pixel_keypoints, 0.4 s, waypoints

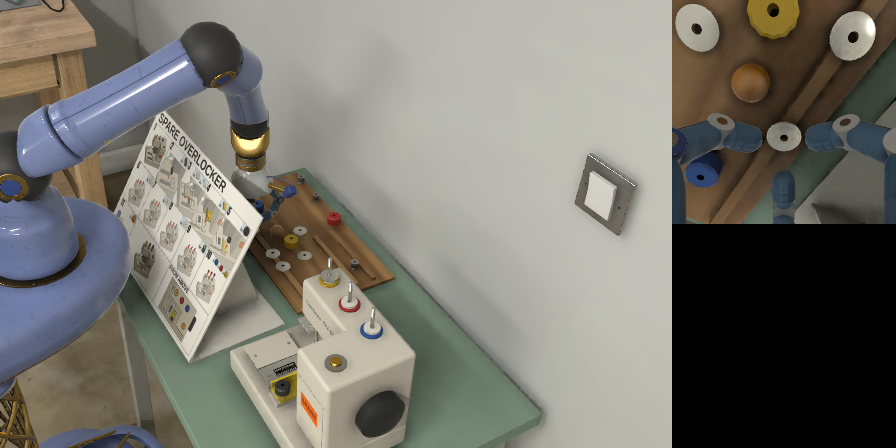R -174 0 1638, -4 80 60, -85 29 -45, 37, tips 0 -26 133, 23 13 133, -23 13 133. Base. Camera 1037, 4 -79 -61

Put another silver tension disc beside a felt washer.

R415437506428501506404513506t500499500i500500500m501499500 B500500500
